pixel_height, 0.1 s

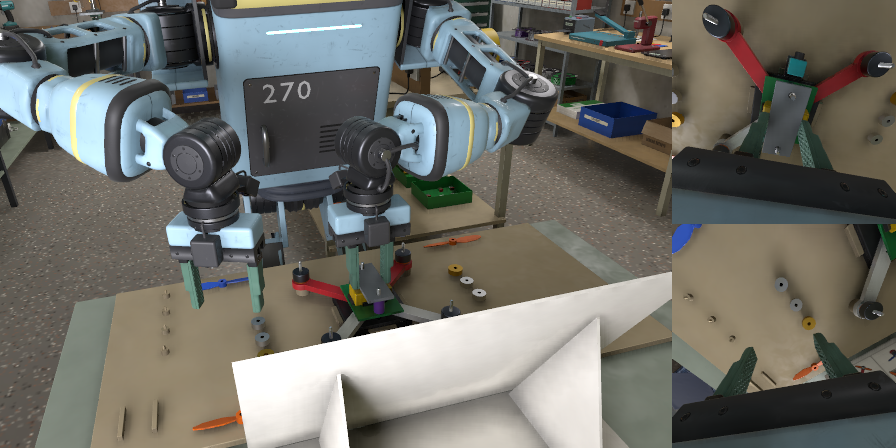R -164 416 605, 0 100 -1, 99 -1 -16, 75. L 33 448 699, 0 100 0, 96 0 27, 39. Base. Camera 525, -2 45 89, 100 4 0

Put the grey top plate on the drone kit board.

R213293115501555501500 L369269089500500500489 B500500500
